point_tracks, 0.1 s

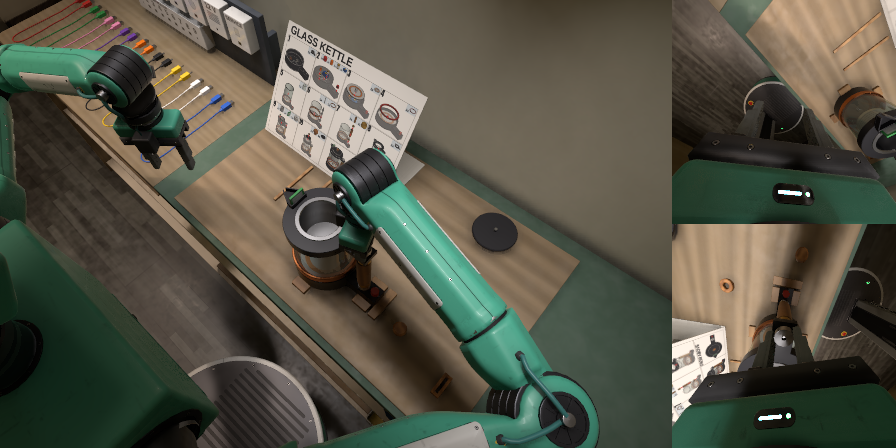R 52 43 786, 5 51 86, -39 81 -45, 27. L -321 -122 842, 6 51 86, 99 4 -10, 59. Base. Camera 916, -6 -51 -86
0: (363.3, 211.9, 0.683)
1: (367.6, 236.1, 0.796)
2: (358.6, 257.2, 0.775)
10: (144.8, 116.8, 0.740)
11: (191.3, 161.5, 0.838)
12: (152.8, 160.5, 0.846)
base: (0.000, 0.000, 0.000)

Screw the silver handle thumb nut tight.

0: (363.2, 211.9, 0.682)
1: (370.7, 238.7, 0.793)
2: (355.5, 254.4, 0.778)
10: (144.9, 116.8, 0.740)
11: (191.4, 161.6, 0.838)
12: (152.8, 160.5, 0.846)
